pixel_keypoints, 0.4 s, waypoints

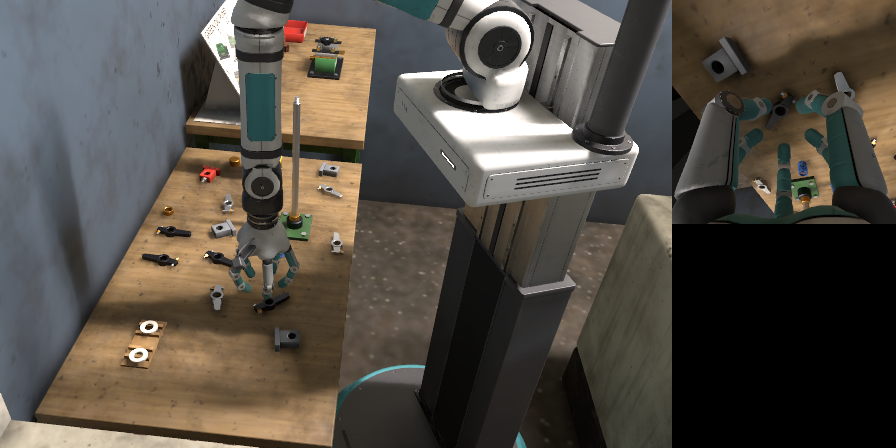R -147 114 1270, -6 80 60, -25 -59 77, 56, tips 0 -36 146, 35 -12 146, 21 30 147, -21 29 146, -35 -11 147. Base. Camera 937, 6 -80 -60

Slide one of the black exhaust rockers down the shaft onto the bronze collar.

R428550534432636531425596533t500500500i500500500m500500500r500500500l500500500
